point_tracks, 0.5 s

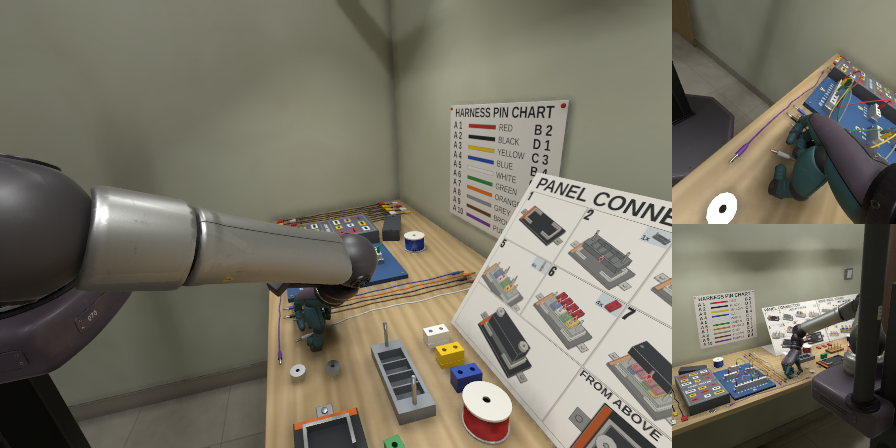R -56 223 602, -8 96 25, -43 -26 87, 20, tips 18 22 105, 17 71 106, 6 43 74, -10 40 65, -21 39 59. Base. Camera 405, -12 -93 -35
0: (309.6, 281.6, 0.572)
1: (309.8, 345.0, 0.584)
2: (302.5, 332.9, 0.619)
3: (0.018, 0.022, 0.105)
4: (0.017, 0.071, 0.106)
5: (0.006, 0.043, 0.074)
6: (-0.010, 0.040, 0.065)
7: (-0.021, 0.039, 0.059)
base: (0.000, 0.000, 0.000)

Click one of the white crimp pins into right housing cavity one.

0: (308.9, 280.8, 0.580)
1: (306.8, 339.9, 0.602)
2: (303.2, 333.9, 0.620)
3: (0.019, 0.044, 0.100)
4: (0.020, 0.053, 0.101)
5: (0.006, 0.043, 0.068)
6: (-0.010, 0.040, 0.060)
7: (-0.020, 0.040, 0.055)
